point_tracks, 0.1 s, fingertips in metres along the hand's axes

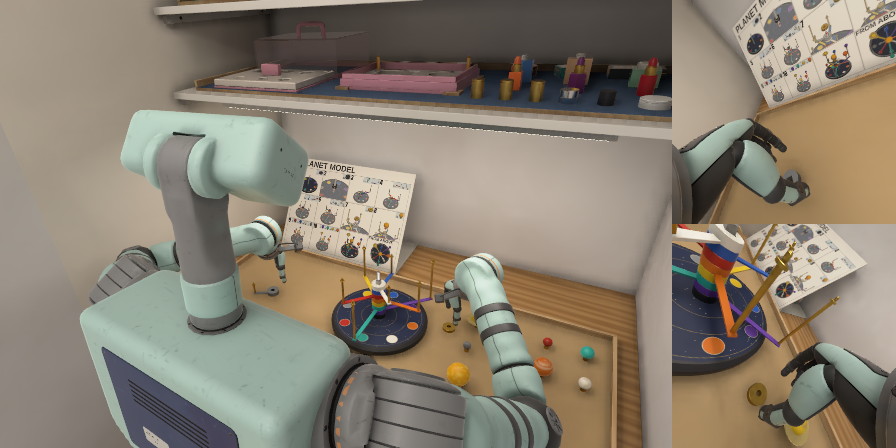R 276 211 1000, 6 88 47, -4 -47 88, 30, tips 13 10 104, 13 69 105, 5 36 63. L -143 131 1138, 17 86 48, 14 46 -88, 32, tips 13 -9 104, 12 -70 105, 6 -36 62. Base. Camera 737, -6 -88 -48
0: (455.0, 269.8, 0.943)
1: (454.1, 318.5, 0.978)
2: (448.1, 304.7, 1.022)
3 thumb: (0.013, 0.010, 0.104)
4 index: (0.013, 0.069, 0.105)
5 middle: (0.005, 0.036, 0.063)
10: (271.4, 233.7, 1.080)
11: (282.6, 276.7, 1.115)
12: (281.9, 266.0, 1.160)
13 thumb: (0.013, -0.009, 0.104)
14 index: (0.012, -0.070, 0.105)
15 middle: (0.006, -0.036, 0.062)
base: (0.000, 0.000, 0.000)

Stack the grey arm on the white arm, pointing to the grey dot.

0: (454.9, 269.8, 0.943)
1: (454.0, 318.4, 0.978)
2: (448.0, 304.7, 1.022)
10: (264.0, 241.4, 1.103)
11: (275.3, 283.1, 1.139)
12: (274.0, 272.4, 1.184)
13 thumb: (0.012, -0.008, 0.104)
